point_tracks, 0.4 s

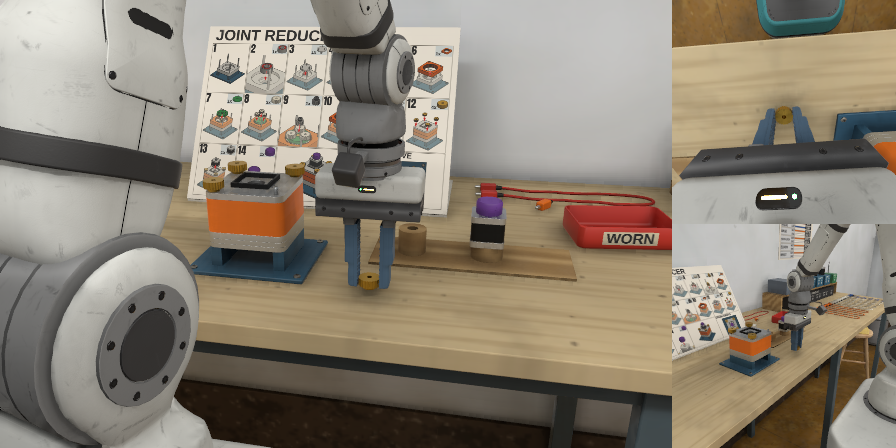R 37 56 717, 1 94 34, -98 -7 20, 23. Base. Camera 334, -1 -94 -35
0: (369.9, 169.5, 0.676)
1: (387.8, 275.0, 0.713)
2: (349.4, 271.9, 0.722)
base: (0.000, 0.000, 0.000)

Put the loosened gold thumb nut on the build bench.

0: (369.0, 172.5, 0.677)
1: (384.8, 277.5, 0.714)
2: (350.8, 274.6, 0.722)
